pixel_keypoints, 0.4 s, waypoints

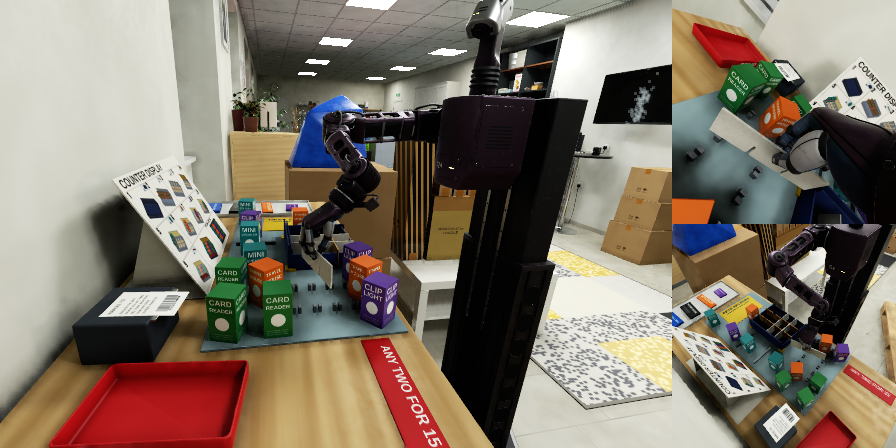R -46 65 716, -11 96 28, -93 0 -36, 0, tips 12 33 104, 21 44 106, 5 45 105, -8 34 48, -18 34 43. Base. Camera 386, 4 -95 -30

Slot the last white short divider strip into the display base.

R484430580483504576476505570t502512496i498493497m500496498r499501499l500501499 B500500500
